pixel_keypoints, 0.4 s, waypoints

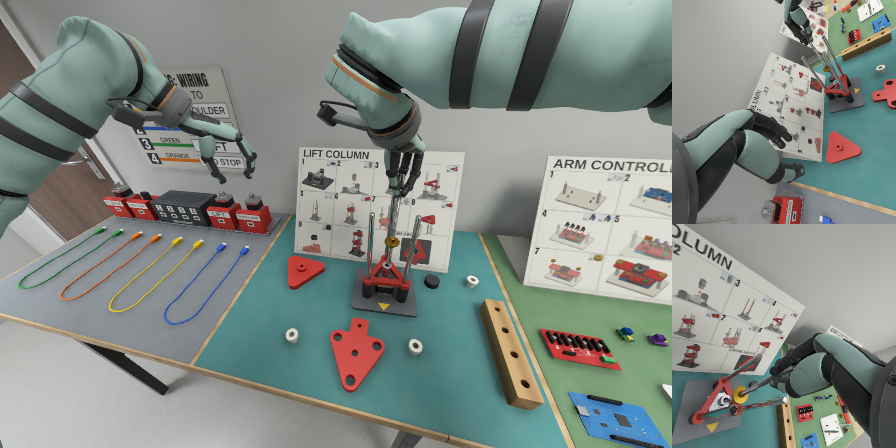R 109 -59 383, 4 80 60, 77 -41 49, 0, tips 13 33 104, 21 44 106, 5 41 105. L -191 -93 422, 4 80 60, -86 33 -38, 32, tips 13 -17 105, 20 -62 105, 5 -62 105. Base. Camera 464, -4 -80 -60

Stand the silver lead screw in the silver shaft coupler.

R571335501557452500564446500t501504499i498496498m501498500 L374319500386429503411420498t500500500i500500500m500501500
